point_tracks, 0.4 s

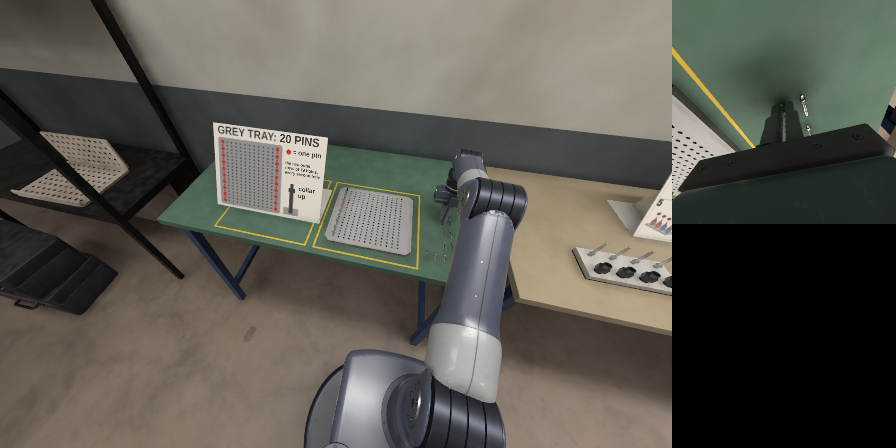R 398 -24 867, -4 77 64, 97 18 -16, 7. Base. Camera 665, 0 -64 -77
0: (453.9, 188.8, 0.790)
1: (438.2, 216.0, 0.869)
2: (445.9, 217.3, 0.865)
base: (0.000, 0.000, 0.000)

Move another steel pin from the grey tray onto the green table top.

0: (453.7, 188.8, 0.791)
1: (436.0, 215.6, 0.872)
2: (447.9, 217.6, 0.865)
